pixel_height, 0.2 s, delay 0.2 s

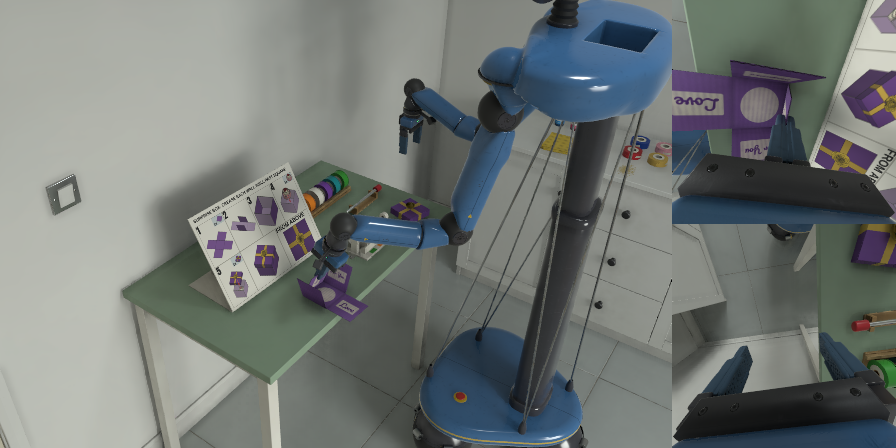R 286 1213 2256, 0 100 0, -56 0 -83, 94. L -35 1281 1578, -29 93 23, -72 -37 59, 0. Base. Camera 1356, 1 57 82, 100 -1 0

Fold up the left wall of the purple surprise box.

R409144142 L315269079483504478499 B500500500
